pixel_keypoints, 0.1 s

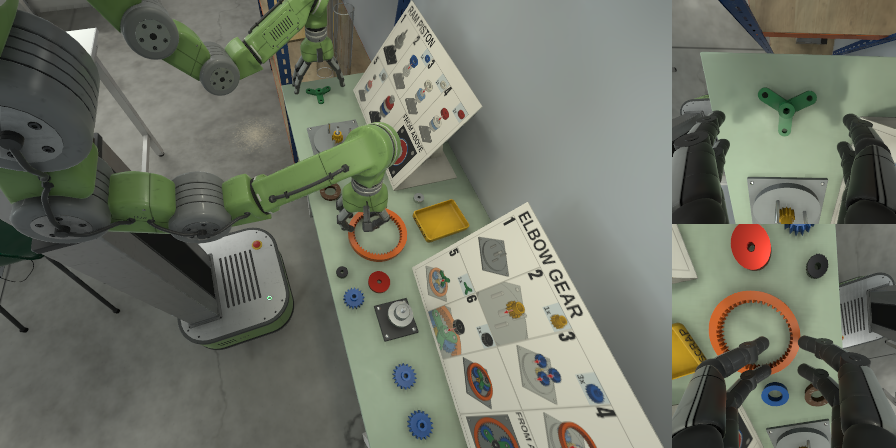R 58 -8 739, 0 46 89, -100 3 -2, 31, tips 19 -24 146, 18 24 146, -18 24 146, -18 -24 146. L -56 -450 998, -1 47 88, 97 -21 12, 126, tips 18 74 147, 18 -74 147, -18 -74 147, -18 74 147. Base. Camera 727, 1 -47 -88

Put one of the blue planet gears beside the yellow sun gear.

R526481474534519478509521476t500500500i500501500m500500500r500500500 L480234500504283500459294500 B500500500
